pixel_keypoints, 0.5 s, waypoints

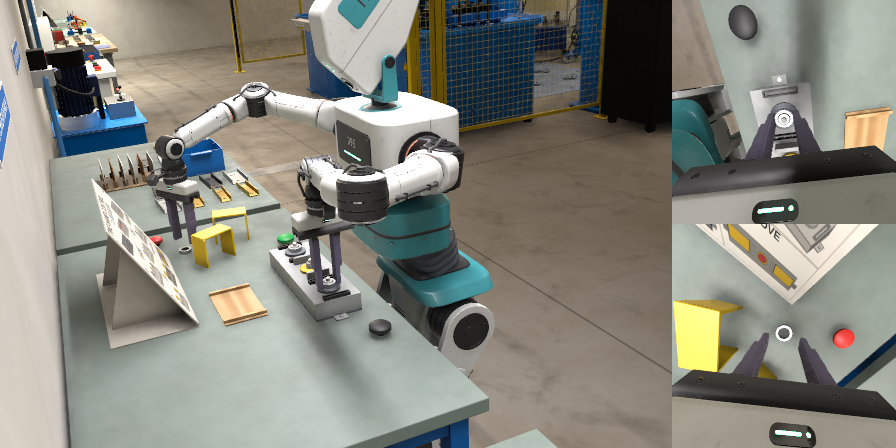R -423 36 1931, 8 93 37, -79 -17 59, 56. L -18 125 1556, 8 93 37, -92 21 -33, 32. Base. Camera 1606, -8 -93 -37

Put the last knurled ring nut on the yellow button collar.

R342459500 L487507500479585498504575501 B500500500
